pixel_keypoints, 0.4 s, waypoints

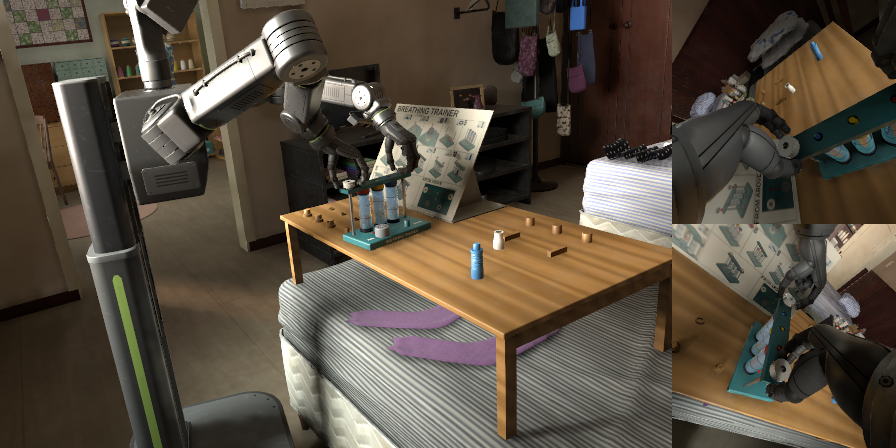R 28 -100 1326, 10 94 31, 94 -19 27, 39, tips 12 14 104, 18 65 105, 3 65 105, -11 65 102, -24 67 92. L 165 -144 1413, 10 94 31, -73 -14 66, 38, tips 12 -14 104, 20 -65 106, 5 -65 105, -8 -34 55, -18 -33 50. Base. Camera 698, -10 -94 -31

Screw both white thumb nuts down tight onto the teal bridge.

R505361500501439501520433499t500505500i500496500m500496500r500495500l501497500 L561343500557413497571415503t500495500i500506500m500507500r500500500l500500500 B500500500
